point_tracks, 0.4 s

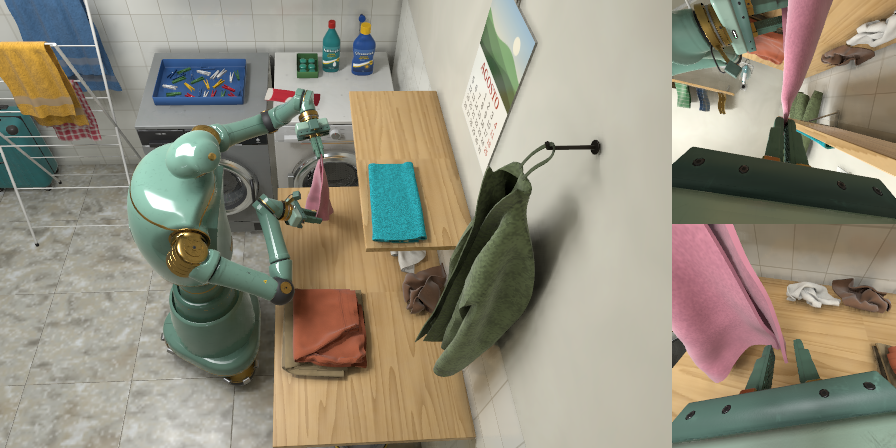R -70 -23 1829, 81 16 57, 38 60 -70, 28. L -54 -235 1714, 28 93 -22, 95 -24 22, 4. Base. Camera 2450, 3 -60 -80
0: (287.1, 210.8, 1.761)
1: (313.3, 212.7, 1.846)
2: (318.0, 220.5, 1.812)
10: (309.5, 122.2, 1.741)
11: (322.5, 152.9, 1.717)
12: (315.8, 154.4, 1.712)
base: (0.000, 0.000, 0.000)

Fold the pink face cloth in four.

0: (287.1, 210.6, 1.761)
1: (313.9, 213.5, 1.842)
2: (317.3, 219.3, 1.817)
10: (309.6, 122.2, 1.741)
11: (322.0, 153.0, 1.716)
12: (316.4, 154.3, 1.712)
